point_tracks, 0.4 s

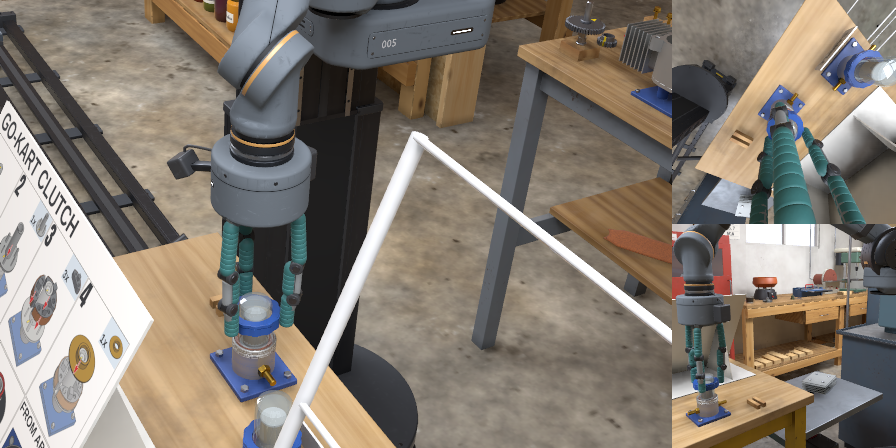R -89 94 1098, -8 84 54, 36 53 -77, 56. Camera 772, 8 -84 -54
0: (257.9, 216.4, 1.033)
1: (243.9, 288.0, 1.127)
2: (264.1, 329.1, 1.069)

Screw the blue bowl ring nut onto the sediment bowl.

0: (257.6, 224.4, 1.039)
1: (244.4, 296.5, 1.131)
2: (262.9, 334.8, 1.077)
